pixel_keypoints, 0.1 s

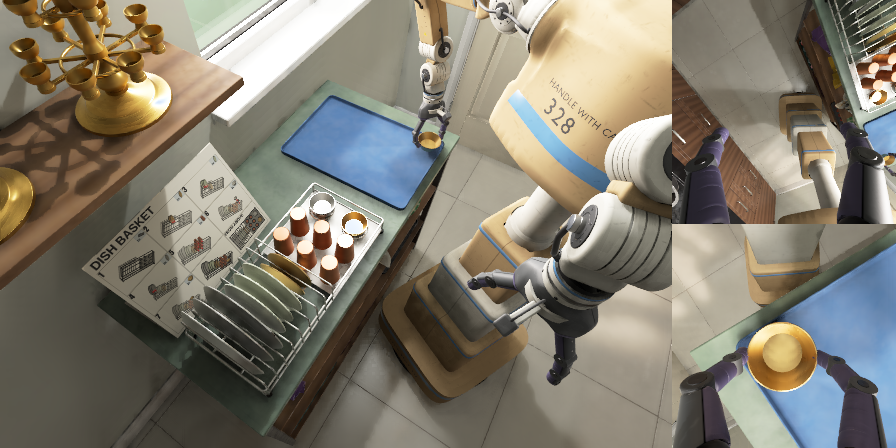R 315 -284 1299, 10 70 71, -91 35 -22, 71, tips 0 -47 146, 0 41 147. L 239 139 517, 0 53 85, -52 -73 45, 126, tips 0 75 146, 0 -74 147. Base. Camera 1848, 1 -53 -85

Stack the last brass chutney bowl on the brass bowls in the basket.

R591324469599369469578378472t500505500i500493499 L718602500 B500500500
